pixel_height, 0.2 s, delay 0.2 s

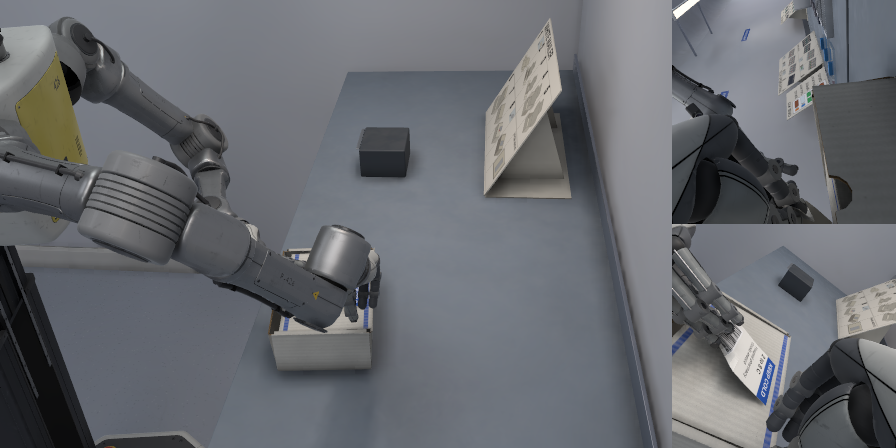R -38 847 1007, 2 100 7, 22 -7 97, 12, tips 16 36 135, 25 64 135, 7 65 135, -11 65 131. L -125 866 1115, 93 34 -16, 5 31 95, 0, tips 18 -47 133, 26 -54 136, 6 -48 134, -11 -51 131. Base. Camera 988, -5 56 83, 100 8 0

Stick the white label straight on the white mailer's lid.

R354306141500500500501t500500500i500500500m500500500 L303281116500500499500t497482492i494520491m500499500r500500500 B500500500
